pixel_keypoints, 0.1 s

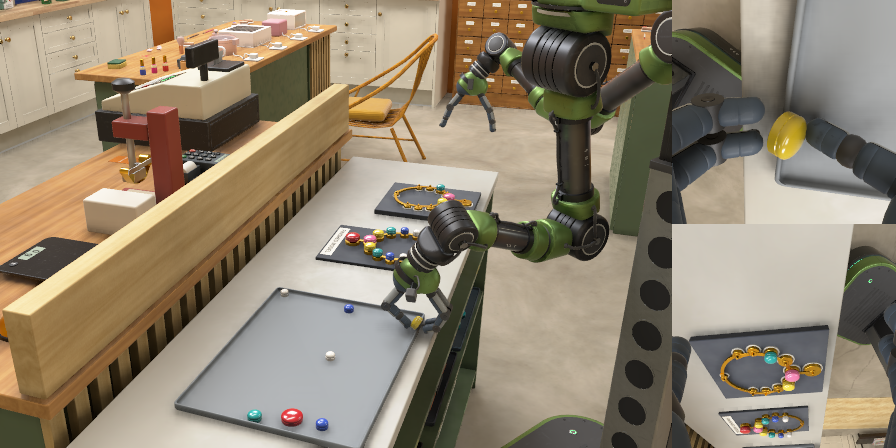R 391 -295 2173, -8 98 17, 95 13 -30, 126, tips 0 -75 146, 12 74 147, -12 74 147. L 162 206 1445, 7 92 38, -94 -6 32, 24, tips 0 21 129, 12 -20 131, -12 -20 130. Base. Camera 1608, 0 -91 -41

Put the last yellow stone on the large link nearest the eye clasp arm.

R634289500 L579571499570651499589654500t500499500i500500500m500500501 B500500500
